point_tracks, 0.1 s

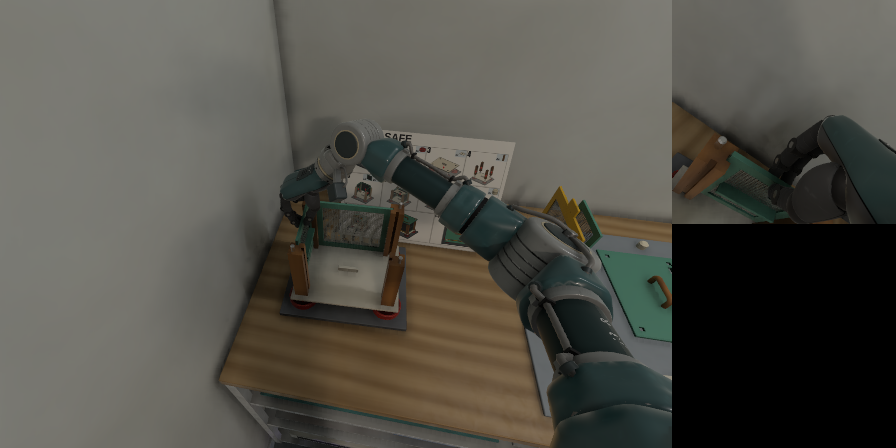R -72 -9 677, -1 67 75, -99 -12 9, 1, tips 15 39 124, 23 54 125, 7 54 125, -10 43 56, -22 42 51. Base. Head -5 48. Camera 720, 0 -67 -74
0: (296.7, 174.8, 0.587)
1: (306.0, 219.4, 0.676)
2: (296.5, 218.3, 0.678)
3: (0.015, 0.039, 0.124)
4: (0.023, 0.054, 0.125)
5: (0.007, 0.054, 0.125)
6: (-0.010, 0.043, 0.056)
7: (-0.022, 0.042, 0.051)
base: (0.000, 0.000, 0.000)
head: (-0.083, 0.836)

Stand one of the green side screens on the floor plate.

0: (297.7, 178.3, 0.594)
1: (306.7, 222.0, 0.682)
2: (297.4, 220.8, 0.684)
3: (0.018, 0.055, 0.118)
4: (0.022, 0.046, 0.122)
5: (0.006, 0.047, 0.121)
6: (-0.011, 0.044, 0.055)
7: (-0.021, 0.042, 0.050)
